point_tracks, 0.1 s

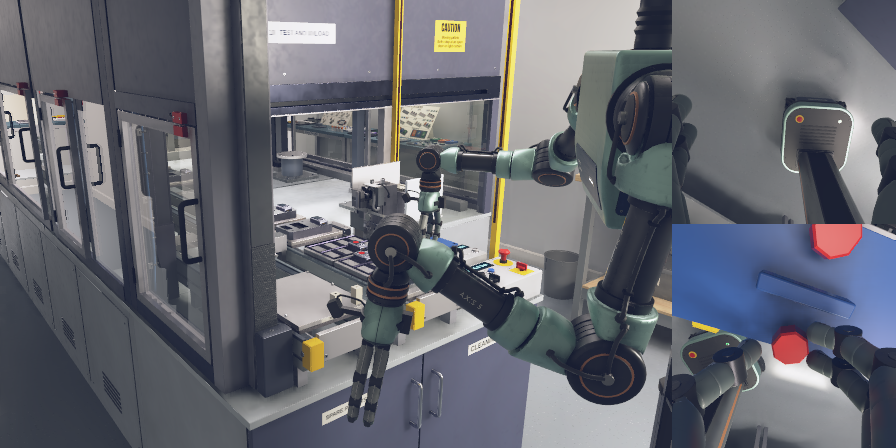R 259 47 1630, 0 96 28, 51 -24 83, 33, tips 0 -25 145, 12 24 146, -12 24 146. L 54 246 879, -13 94 31, 25 -27 93, 126, tips 0 75 145, 12 -74 147, -12 -74 147. Base. Camera 798, 0 -96 -29
0: (428.5, 198.6, 1.596)
1: (423.0, 242.3, 1.608)
2: (430.0, 237.4, 1.652)
3: (0.000, -0.025, 0.145)
4: (0.012, 0.024, 0.146)
5: (-0.012, 0.024, 0.146)
10: (382.2, 314.1, 0.842)
11: (378.6, 360.6, 0.947)
12: (360.3, 412.1, 0.811)
13: (0.000, 0.075, 0.145)
14: (0.012, -0.074, 0.147)
15: (-0.012, -0.074, 0.147)
base: (0.000, 0.000, 0.000)

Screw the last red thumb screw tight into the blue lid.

0: (428.5, 198.4, 1.596)
1: (427.6, 242.6, 1.604)
2: (425.9, 236.8, 1.655)
3: (0.000, -0.026, 0.145)
5: (-0.012, 0.025, 0.147)
10: (382.3, 314.1, 0.842)
11: (378.6, 360.6, 0.947)
12: (360.4, 412.2, 0.811)
